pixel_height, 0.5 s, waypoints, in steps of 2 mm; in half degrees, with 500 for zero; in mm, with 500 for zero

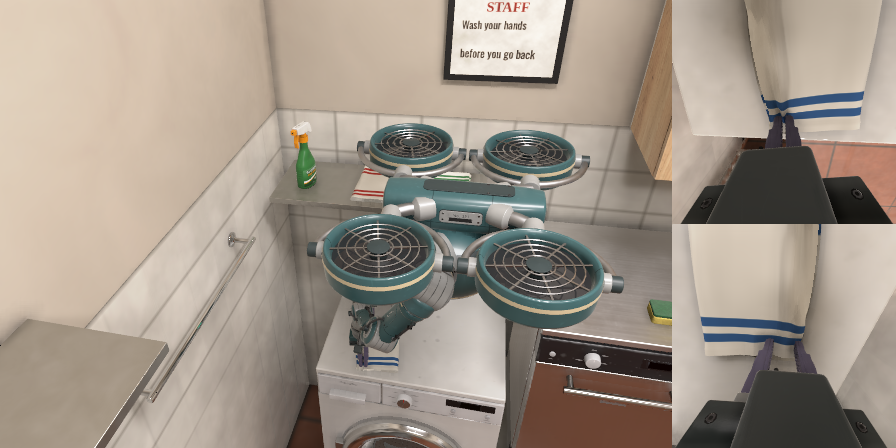R 38 1356 1356, 0 100 0, -100 0 10, 30. L 21 1357 1180, 0 100 1, 99 0 -11, 4. Camera 2225, -3 56 83, 100 5 0

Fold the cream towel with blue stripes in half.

R365322436500500500491 L363363433499500499501
